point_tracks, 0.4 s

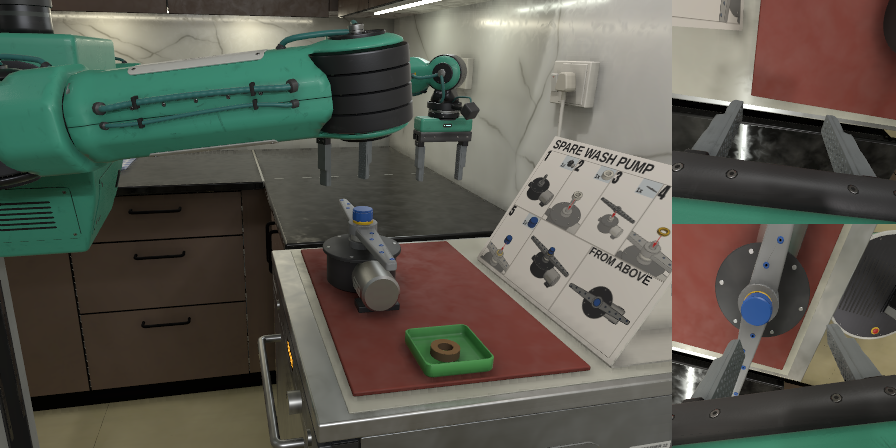R 17 -87 950, -1 95 31, -77 19 -61, 80. L 219 -105 1125, -1 95 31, -98 5 -19, 76. Base. Camera 425, 1 -95 -31
0: (345.4, 106.2, 0.913)
1: (364.6, 170.7, 0.981)
2: (322.5, 178.2, 0.919)
10: (442.4, 116.3, 1.088)
11: (416.6, 174.3, 1.116)
12: (459.4, 172.8, 1.134)
base: (0.000, 0.000, 0.000)

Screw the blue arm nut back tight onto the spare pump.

0: (325.9, 97.2, 0.899)
1: (341.9, 162.3, 0.975)
2: (307.4, 171.4, 0.898)
10: (442.5, 116.4, 1.088)
11: (416.7, 174.3, 1.116)
12: (459.4, 172.9, 1.134)
